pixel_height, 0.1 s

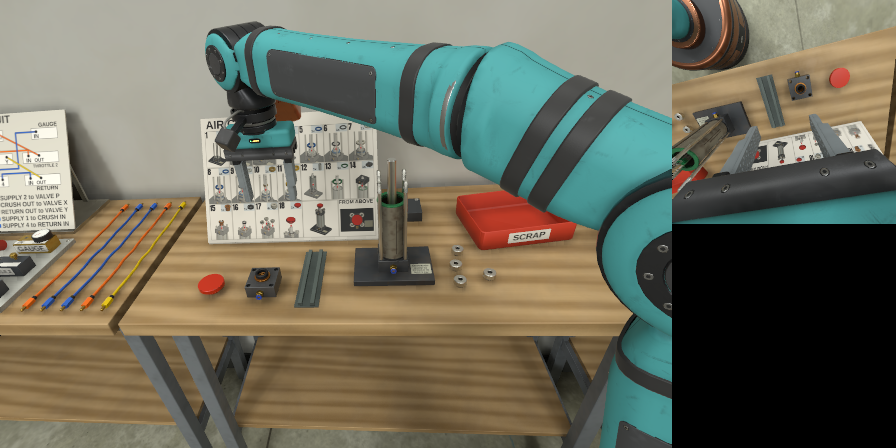R -144 319 590, 0 100 0, -100 0 8, 68. Base. Camera 539, -5 56 83, 100 9 0

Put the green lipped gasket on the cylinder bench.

R298166261500500500500 B500500500
